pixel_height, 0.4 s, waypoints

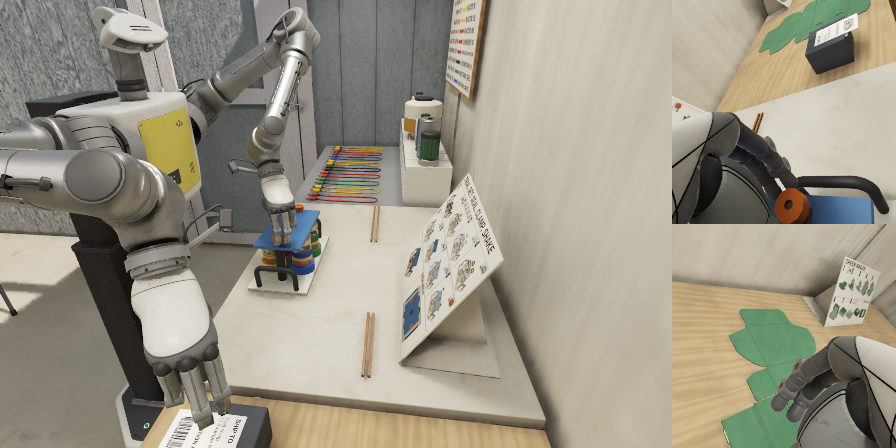R -160 364 290, 0 100 0, 45 0 -89, 40, tips 14 23 134, 26 79 135, 7 78 135, -11 44 71. L -156 440 799, 0 100 1, -43 0 90, 34, tips 14 -26 134, 26 -76 136, 7 -76 135, -11 -43 71. Base. Camera 583, -1 46 89, 100 2 0

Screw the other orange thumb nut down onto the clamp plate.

R206389218500500500501t500500500i500500500r500500499 L277234146500401499499t500500500m500500500r500500500 B500500500
